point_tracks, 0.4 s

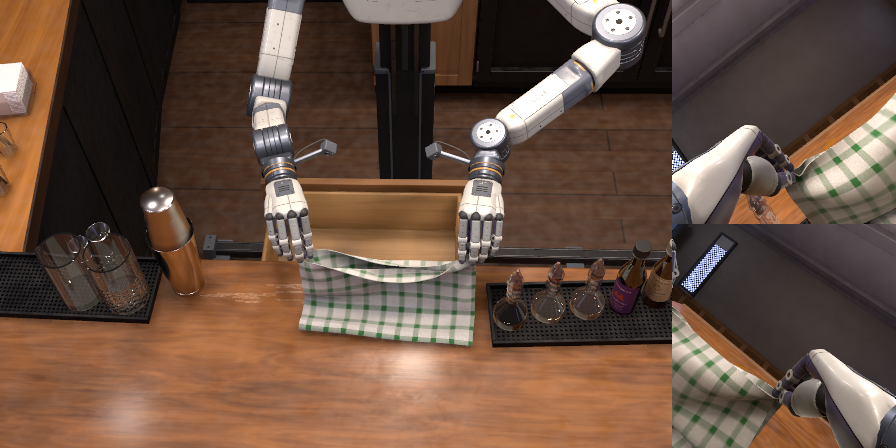R -57 51 1537, 19 97 18, 10 16 -98, 0, tips 13 48 123, 23 48 125, 5 54 127, -13 47 122, -28 49 110. L 231 56 1507, -10 98 20, 21 -17 96, 0, tips 14 -38 126, 20 -52 126, 2 -51 127, -13 -47 122, -27 -49 109. Base. Camera 2453, -7 -61 -79
0: (290.6, 186.9, 1.515)
1: (303.3, 250.2, 1.547)
2: (304.0, 252.3, 1.527)
3: (0.013, 0.048, 0.123)
4: (0.023, 0.048, 0.125)
5: (0.005, 0.054, 0.127)
6: (-0.013, 0.047, 0.122)
7: (-0.028, 0.049, 0.110)
10: (473.3, 188.1, 1.483)
11: (465.0, 253.2, 1.516)
12: (464.3, 255.6, 1.497)
13: (0.014, -0.038, 0.126)
14: (0.020, -0.052, 0.126)
15: (0.002, -0.051, 0.127)
16: (-0.013, -0.047, 0.122)
17: (-0.027, -0.049, 0.109)
base: (0.000, 0.000, 0.000)

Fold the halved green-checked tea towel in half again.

0: (290.5, 186.6, 1.516)
1: (303.3, 249.9, 1.547)
2: (304.0, 252.0, 1.527)
3: (0.019, 0.074, 0.109)
4: (0.018, 0.031, 0.117)
5: (0.005, 0.042, 0.121)
6: (-0.013, 0.048, 0.122)
10: (473.8, 188.4, 1.484)
11: (465.6, 253.5, 1.517)
12: (464.9, 255.9, 1.498)
13: (0.019, -0.075, 0.108)
14: (0.020, -0.033, 0.117)
15: (0.005, -0.038, 0.120)
